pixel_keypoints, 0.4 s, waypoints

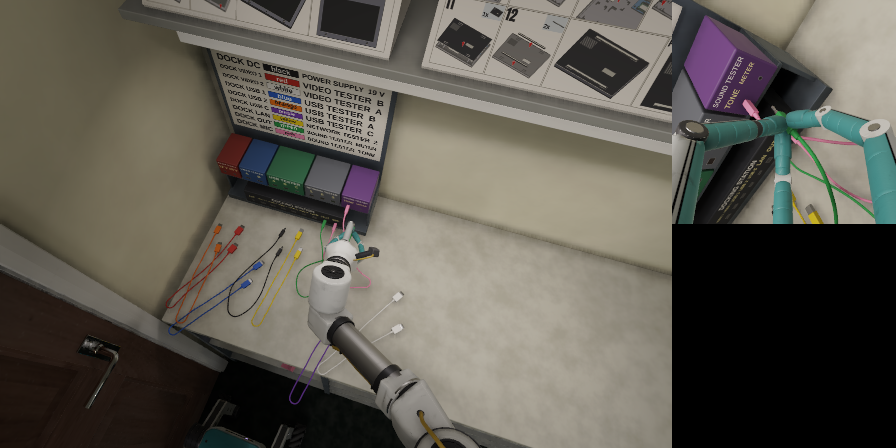R 41 23 1024, 18 -35 92, -16 91 38, 1, tips 0 -3 198, 8 4 199, -8 4 199. Base. Camera 1097, 1 -47 -88

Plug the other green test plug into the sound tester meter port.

R514520534521491531520498528t500501500i482497493m518497493 B500500500
